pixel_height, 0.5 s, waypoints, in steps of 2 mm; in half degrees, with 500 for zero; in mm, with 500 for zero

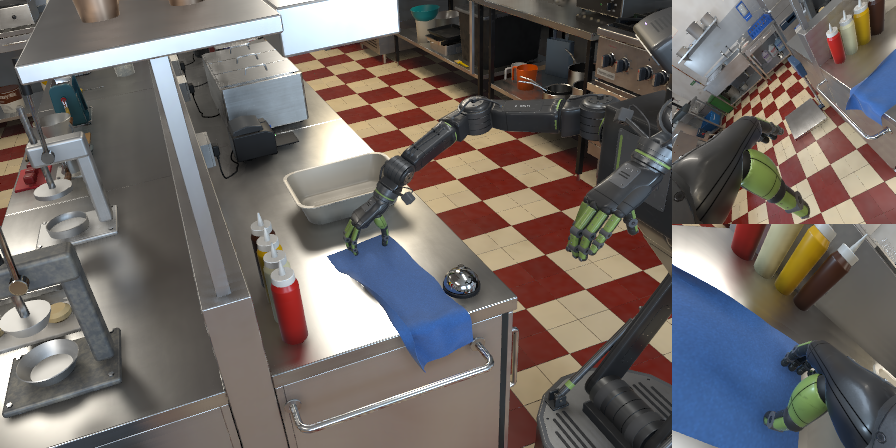R -20 920 1375, -1 100 0, -95 -1 -31, 70, tips 15 4 124, 21 89 126, 4 89 125, -13 90 121, -27 90 109. L 380 605 858, 0 100 0, 95 0 31, 96, tips 15 12 123, 21 -106 124, 4 -106 125, -13 -107 122, -28 -104 102. Camera 1836, -6 52 85, 99 12 0

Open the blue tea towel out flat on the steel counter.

R361234456500500500499t498502500i500500500m500500500r500500500l500501500 L602237615
